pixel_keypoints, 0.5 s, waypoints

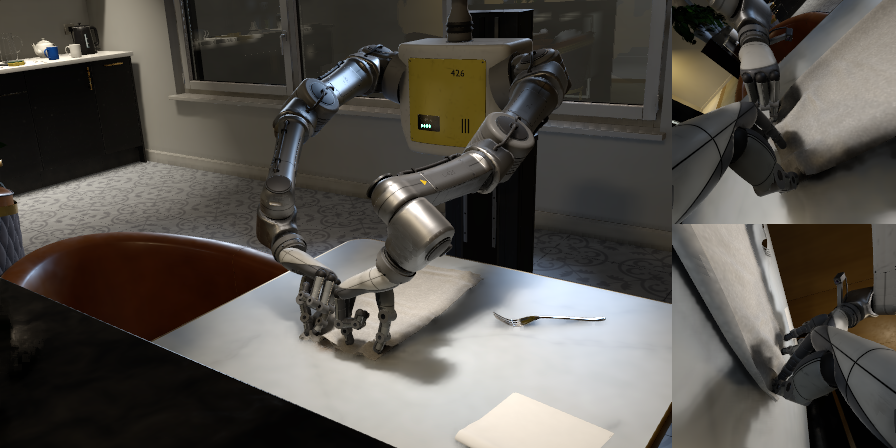R -41 181 1218, -11 93 -36, 81 -12 -57, 0, tips 17 43 134, 18 59 135, 7 49 68, -11 47 60. L 47 193 1154, -1 97 23, 82 14 -55, 24, tips 14 -23 134, 16 -80 136, 7 -47 80, -11 -44 71. Camera 588, -6 -94 -33

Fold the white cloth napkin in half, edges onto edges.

R484555500471652500480651500t501509497i502491497m500499501r500500500 L530565500540673498515663501t499501500i500500500m500501501r500500500
